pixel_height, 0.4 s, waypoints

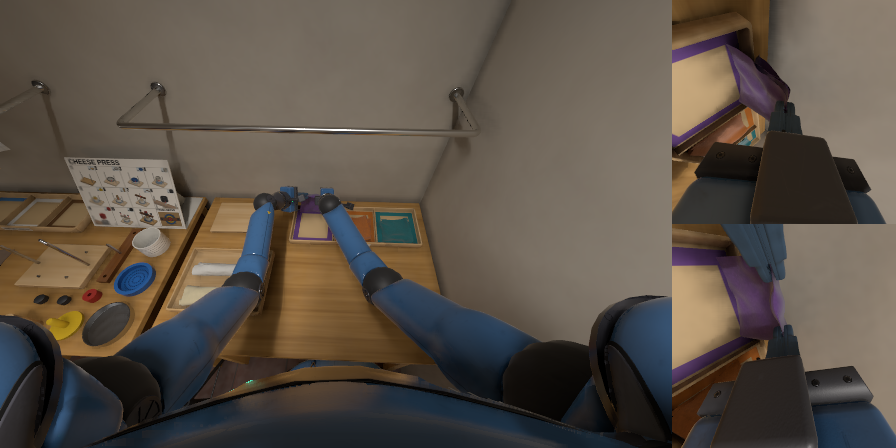R -48 703 661, -14 61 78, 2 -78 62, 3. L -135 700 664, 48 55 69, 2 -79 61, 3. Base. Camera 832, 0 81 59, 100 0 0

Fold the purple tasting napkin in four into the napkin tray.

R323205117495500500498 L302204119495500500501 B500500500
